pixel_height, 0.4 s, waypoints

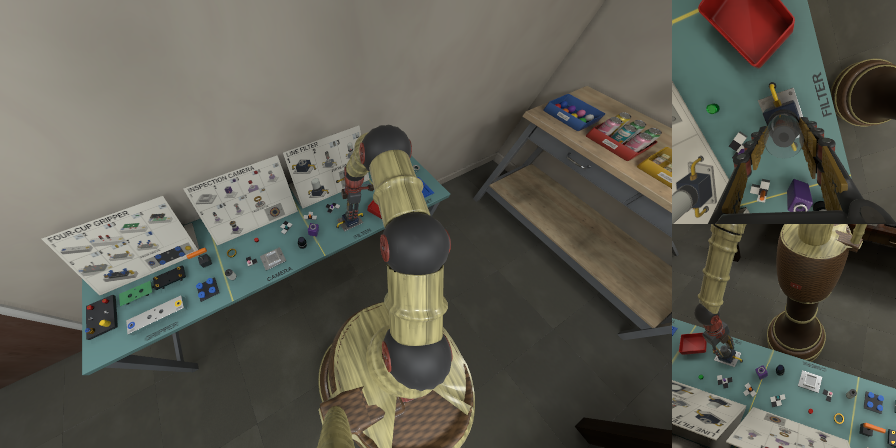R 73 976 688, -1 100 0, 21 1 -98, 50. Camera 1062, 0 84 54, 100 0 0

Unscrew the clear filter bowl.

R350211087501409498511
